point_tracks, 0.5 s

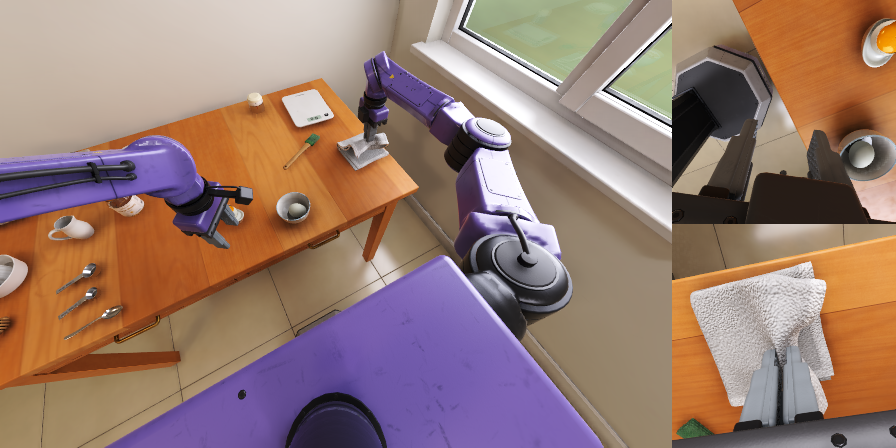R 116 -306 783, 0 47 88, 47 78 -42, 7. L -244 18 498, 0 48 88, 13 -87 48, 47. Camera 1389, 0 -48 -88
0: (373.2, 103.1, 0.677)
1: (366.0, 133.1, 0.789)
2: (370.2, 137.9, 0.777)
10: (195.7, 200.7, 0.393)
11: (230.4, 218.3, 0.514)
12: (219.6, 245.1, 0.482)

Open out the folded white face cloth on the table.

0: (371.8, 91.3, 0.650)
1: (364.7, 124.4, 0.761)
2: (368.7, 128.9, 0.750)
10: (195.8, 200.8, 0.393)
11: (230.5, 218.3, 0.514)
12: (219.6, 245.1, 0.482)
